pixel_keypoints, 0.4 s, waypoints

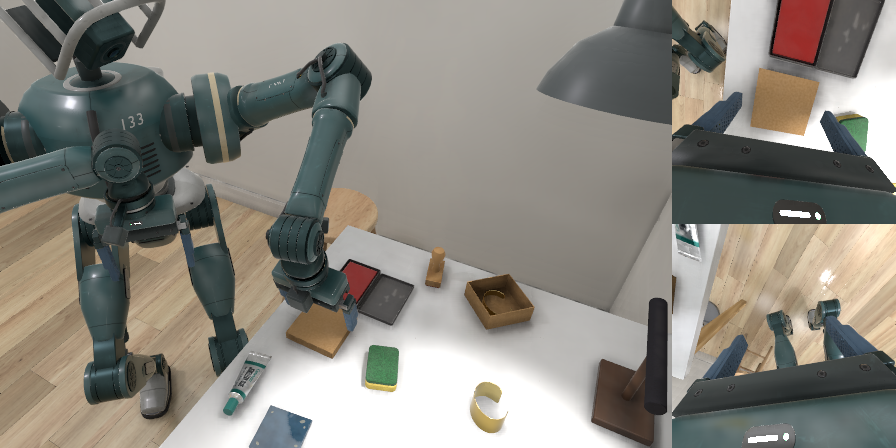R -305 69 798, 0 78 62, -96 17 -22, 110. L -27 147 822, 13 61 78, 88 30 -38, 110. Camera 679, 0 -78 -62

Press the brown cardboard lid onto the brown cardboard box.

L473592528518664525455623524
